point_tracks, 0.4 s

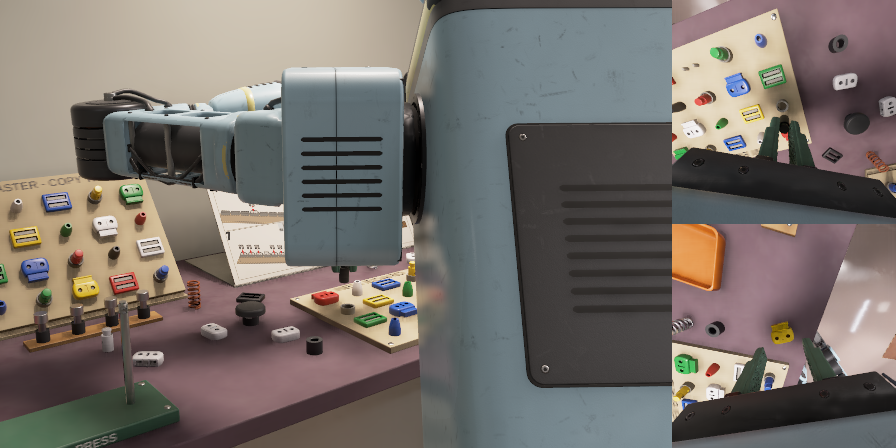R 346 53 1167, 1 97 24, 90 10 -43, 51. L 12 57 1061, 0 97 25, -99 3 -12, 14. Base. Camera 397, 0 -97 -24
0: (554.7, 182.4, 1.138)
1: (527.5, 252.9, 1.182)
2: (572.4, 258.2, 1.152)
10: (343.0, 181.5, 1.030)
11: (331.6, 262.3, 1.059)
12: (354.4, 261.4, 1.063)
base: (0.000, 0.000, 0.000)

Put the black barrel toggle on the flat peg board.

0: (554.4, 182.5, 1.138)
1: (527.2, 253.0, 1.182)
2: (572.1, 258.3, 1.152)
10: (347.2, 197.9, 1.031)
11: (337.7, 277.9, 1.061)
12: (356.6, 277.6, 1.062)
